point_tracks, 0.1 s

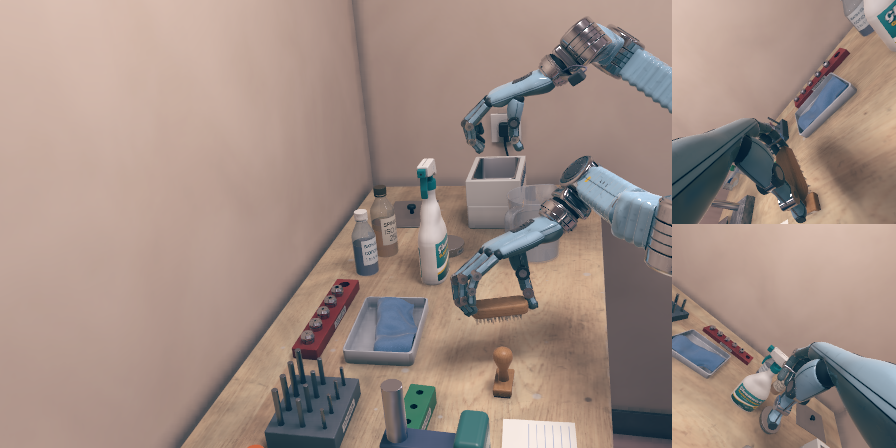R 323 -159 1360, 13 91 38, -94 -1 34, 58, tips 16 52 128, 25 126 127, 7 126 127, -11 127 123, -27 130 106. L 275 132 1156, 12 99 8, 99 -11 -6, 91, tips 16 -35 130, 25 -143 128, 6 -142 128, -11 -137 122, -28 -140 106. Camera 714, -13 -92 -38
0: (495.4, 82.9, 1.314)
1: (518.1, 142.3, 1.347)
2: (478.1, 143.5, 1.373)
3: (0.016, 0.052, 0.128)
4: (0.025, 0.126, 0.127)
5: (0.007, 0.126, 0.127)
6: (-0.011, 0.127, 0.123)
7: (-0.027, 0.130, 0.106)
10: (490.8, 231.0, 1.146)
11: (531.2, 297.9, 1.152)
12: (465.0, 305.0, 1.159)
13: (0.016, -0.035, 0.130)
14: (0.025, -0.143, 0.128)
15: (0.006, -0.142, 0.128)
16: (-0.011, -0.137, 0.122)
17: (-0.028, -0.140, 0.106)

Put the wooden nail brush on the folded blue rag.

0: (495.4, 82.9, 1.314)
1: (518.1, 142.3, 1.347)
2: (478.0, 143.5, 1.373)
3: (0.017, 0.051, 0.128)
7: (-0.027, 0.130, 0.107)
10: (482.5, 221.0, 1.150)
11: (516.1, 290.2, 1.151)
12: (458.1, 292.7, 1.169)
13: (0.017, -0.042, 0.131)
14: (0.024, -0.134, 0.129)
15: (0.006, -0.137, 0.128)
16: (-0.011, -0.138, 0.122)
